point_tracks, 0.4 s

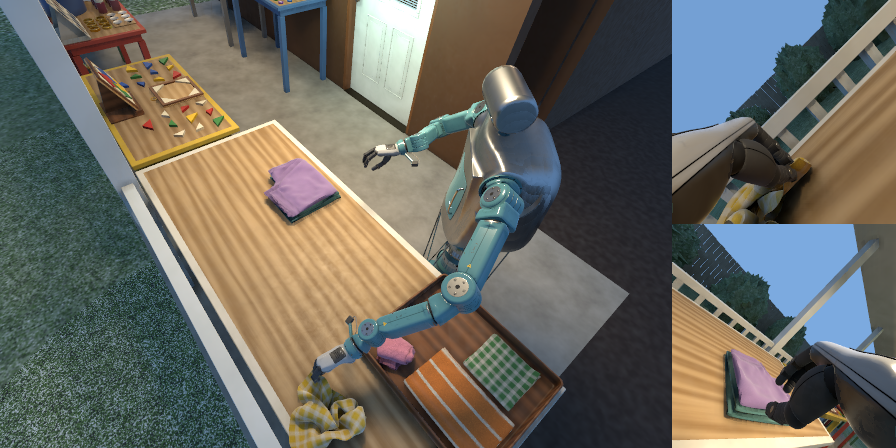R 146 -247 1487, -56 56 62, -83 -31 -47, 26, tips 15 26 124, 21 67 126, 4 67 125. L -57 463 1069, -40 74 54, 75 -7 66, 0, tips 14 -41 125, 20 -51 126, 4 -50 125. Base. Camera 1970, 4 -64 -77
0: (387.5, 145.6, 1.413)
1: (373.3, 167.2, 1.498)
2: (365.0, 163.1, 1.476)
3: (0.015, 0.026, 0.124)
4: (0.021, 0.067, 0.126)
5: (0.004, 0.067, 0.125)
10: (331.8, 352.6, 1.005)
11: (318.9, 372.7, 1.076)
12: (313.8, 375.1, 1.063)
13: (0.014, -0.041, 0.125)
14: (0.020, -0.051, 0.126)
15: (0.004, -0.050, 0.125)
base: (0.000, 0.000, 0.000)

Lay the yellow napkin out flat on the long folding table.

0: (387.5, 145.7, 1.413)
1: (373.4, 167.2, 1.497)
2: (365.0, 163.1, 1.476)
3: (0.016, 0.027, 0.125)
5: (0.004, 0.066, 0.125)
10: (337.1, 347.3, 0.989)
11: (322.5, 368.3, 1.057)
12: (317.4, 370.5, 1.044)
13: (0.017, -0.057, 0.120)
14: (0.020, -0.040, 0.122)
15: (0.005, -0.047, 0.123)
